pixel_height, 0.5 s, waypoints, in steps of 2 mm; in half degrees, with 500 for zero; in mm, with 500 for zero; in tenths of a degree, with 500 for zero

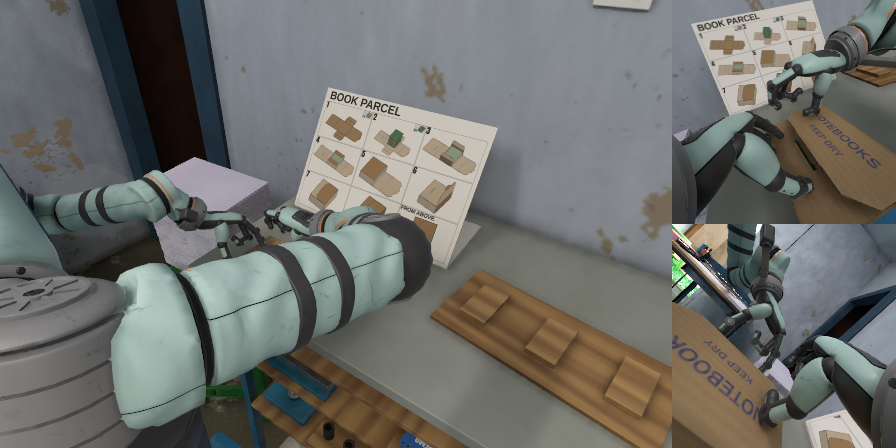R -118 529 699, -46 82 34, -66 -57 49, 26, tips 16 12 91, 13 65 92, 5 36 62. L -177 546 671, 43 84 -32, -60 0 -80, 44, tips 15 -2 104, 13 -81 105, 5 -37 62. Base. Camera 1433, 0 58 82, 100 0 0

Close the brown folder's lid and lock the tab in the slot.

R276240448500500500499t499500499i500500500m500500500 L247255441500500500485t497495500i498504501m500500500 B500500500
